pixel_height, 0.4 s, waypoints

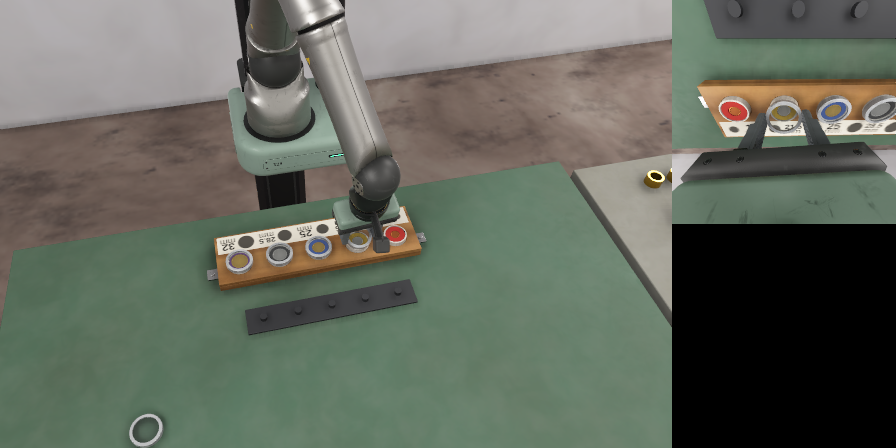R 49 860 688, -8 97 25, -95 0 -31, 50. Base. Camera 919, 0 77 64, 100 0 0

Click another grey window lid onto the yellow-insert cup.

R358235050500500500490
